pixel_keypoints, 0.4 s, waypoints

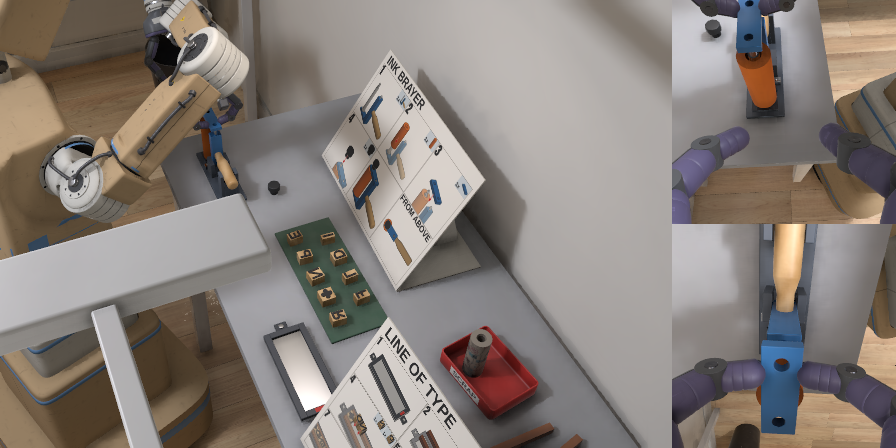R -263 -209 1715, -6 64 77, -91 29 -31, 18, tips 0 -19 130, 0 16 130. L -349 -326 1773, 25 96 9, -92 27 -29, 46, tips 0 32 146, 0 -31 147. Base. Camera 1266, 4 -67 -74

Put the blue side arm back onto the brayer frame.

R375296505383358504373361506t500508496i500486493 L328200500326285499358275501t500500500i500500500 B500500500
